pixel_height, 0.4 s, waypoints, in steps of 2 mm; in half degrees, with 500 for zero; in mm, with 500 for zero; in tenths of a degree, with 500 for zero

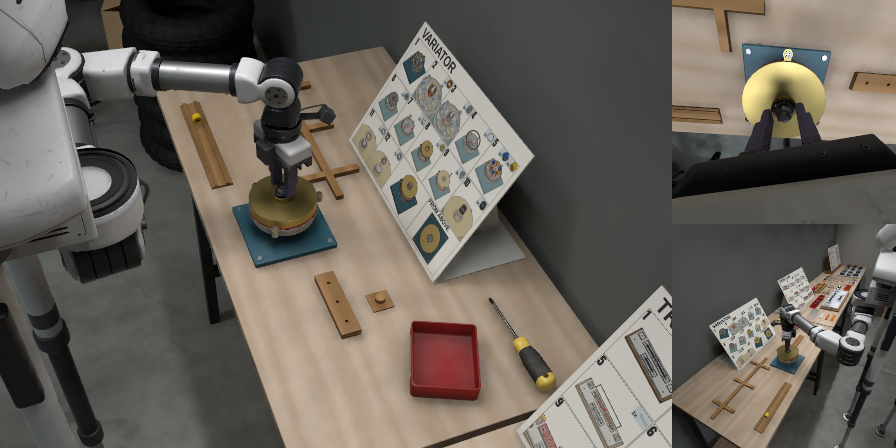R -69 1025 1092, 0 100 0, 62 0 -79, 32. Base. Camera 1982, 2 72 70, 100 -3 0

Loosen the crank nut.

R282183479500499500468 B500500500
